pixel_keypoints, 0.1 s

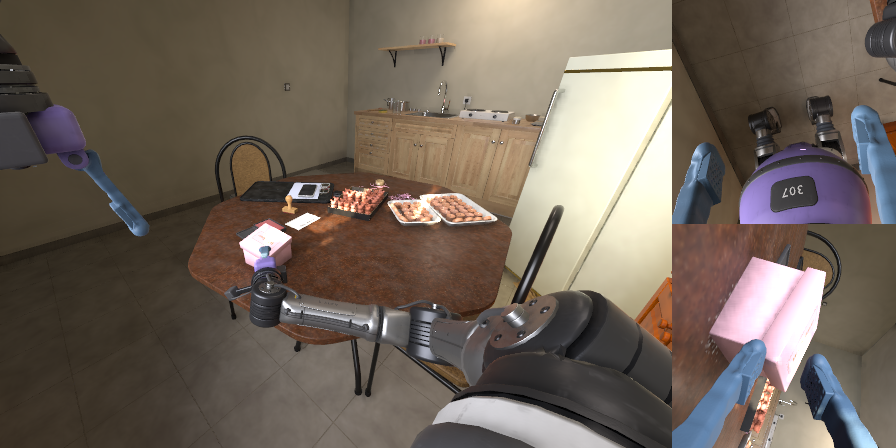R -187 93 714, -26 -30 92, -5 -95 -32, 30. L -262 20 260, 0 88 48, 68 -35 65, 100. Camera 493, 0 -88 -48

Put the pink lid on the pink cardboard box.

R431578506431558505429533505 L159331500
